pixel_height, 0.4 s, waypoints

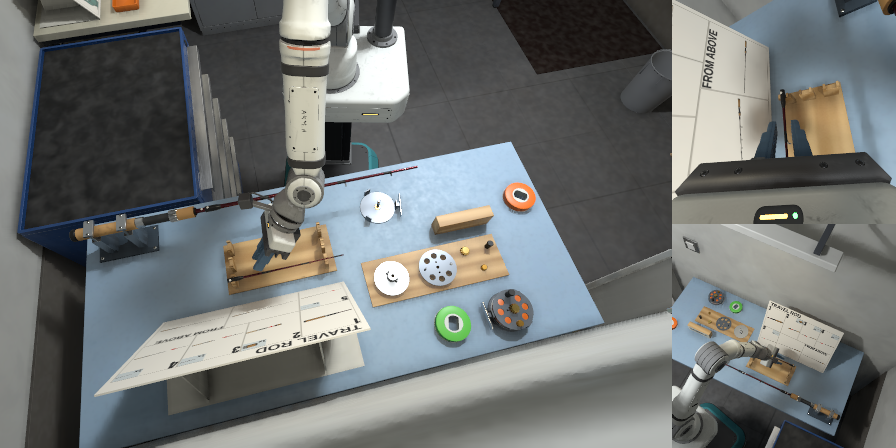R -164 775 258, -50 76 -41, -22 35 91, 20. Base. Camera 866, 1 91 41, 100 -1 0

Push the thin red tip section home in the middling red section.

R249272055 B500500500
